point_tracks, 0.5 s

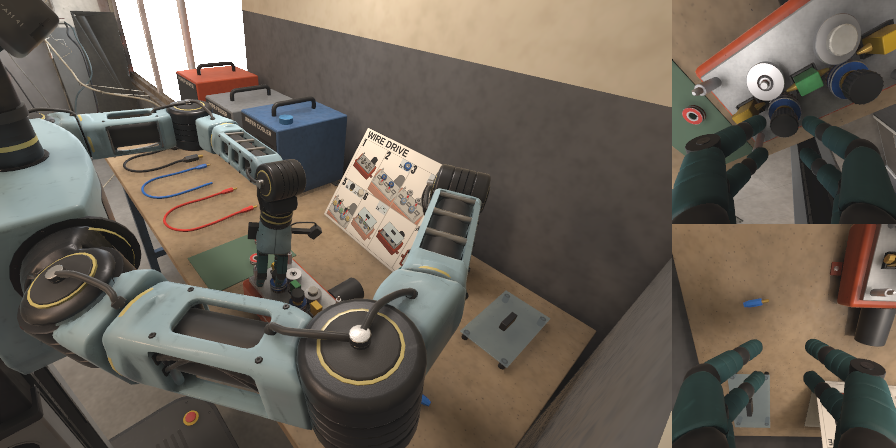R 156 134 607, -6 81 59, -67 -47 57, 40, tips 19 -28 131, 19 28 131, -19 28 131, -19 -28 131. L -139 102 725, -20 81 56, 18 59 -79, 34, tips 18 25 131, 19 -25 131, -19 -24 131, -19 25 131. Base. Camera 1456, 6 -81 -58
0: (440.4, 247.2, 0.537)
1: (438.3, 310.3, 0.590)
2: (410.2, 289.8, 0.625)
3: (0.019, -0.028, 0.131)
4: (0.019, 0.028, 0.131)
5: (-0.019, 0.028, 0.131)
6: (-0.019, -0.028, 0.131)
10: (274.0, 225.6, 0.658)
11: (268.7, 280.9, 0.704)
12: (268.1, 263.0, 0.746)
13: (0.018, 0.025, 0.131)
14: (0.019, -0.025, 0.131)
15: (-0.019, -0.024, 0.131)
16: (-0.019, 0.025, 0.131)
base: (0.000, 0.000, 0.000)

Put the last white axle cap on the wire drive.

0: (455.1, 258.9, 0.528)
1: (451.8, 322.1, 0.581)
2: (422.7, 300.5, 0.616)
4: (0.019, 0.029, 0.131)
10: (271.5, 201.6, 0.639)
11: (267.4, 260.6, 0.684)
12: (264.4, 243.7, 0.725)
14: (0.019, -0.026, 0.131)
15: (-0.019, -0.024, 0.130)
